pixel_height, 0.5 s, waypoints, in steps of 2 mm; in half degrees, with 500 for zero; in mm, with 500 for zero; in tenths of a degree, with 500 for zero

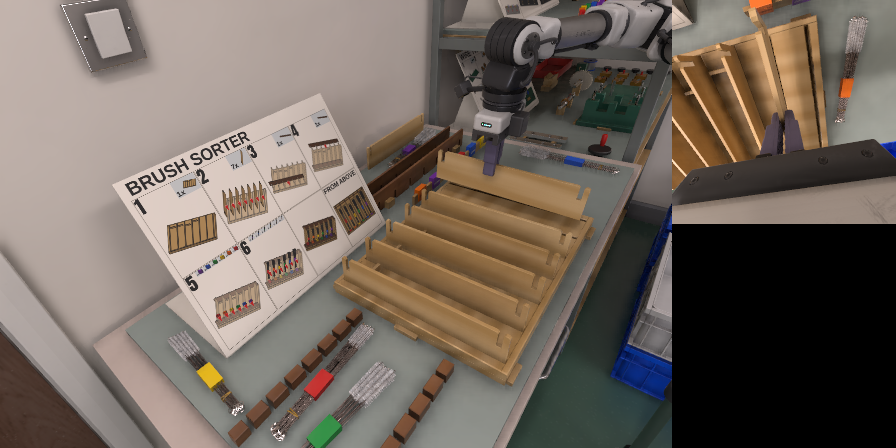R 261 372 669, -2 100 2, 66 -1 75, 5. Base. Camera 1308, -6 58 81, 99 10 0

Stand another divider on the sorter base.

R488182451500500500495
